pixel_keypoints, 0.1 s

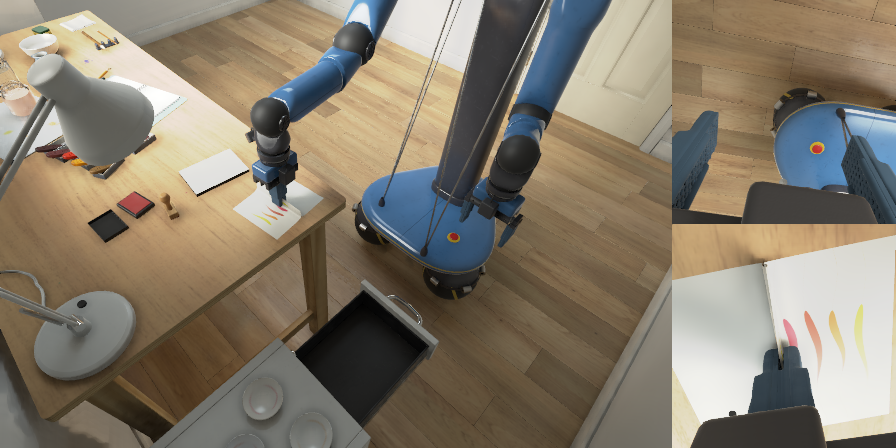R -136 -60 923, -3 67 74, -62 57 -54, 2. L 349 9 912, 0 64 77, -70 -55 46, 94. Camera 924, 0 -64 -77

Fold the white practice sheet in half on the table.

R443385494447447488438455480 L662451500625485500667525500
